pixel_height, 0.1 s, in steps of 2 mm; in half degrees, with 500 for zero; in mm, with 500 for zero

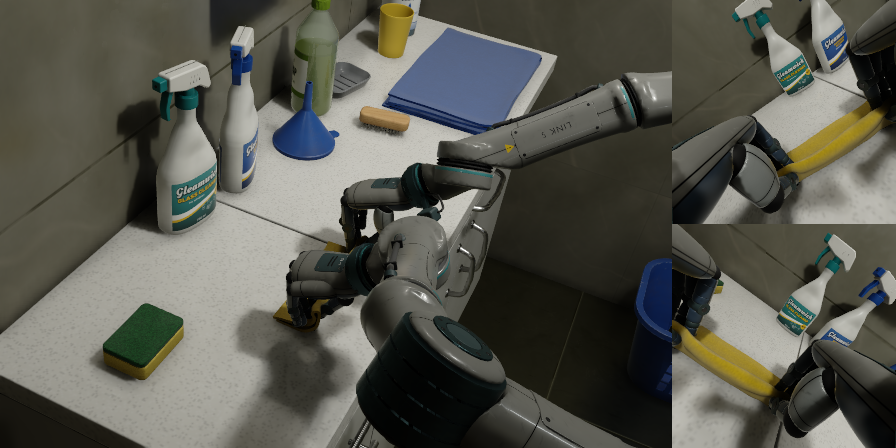R 105 781 940, -17 98 -4, -90 -14 41, 0, tips 17 31 120, 21 46 118, 4 44 121, -12 47 119, -28 50 106. L 48 780 804, -9 98 15, 92 14 -38, 0, tips 16 -32 120, 21 -47 118, 5 -45 122, -12 -48 120, -27 -50 106. Camera 1689, 7 62 78, 99 -10 0

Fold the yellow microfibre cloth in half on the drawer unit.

R353248451500500500500t504537479i498481489m501490494r500500500 L313308452500500500500t505462478i497520487m501511493r500500500l500500500
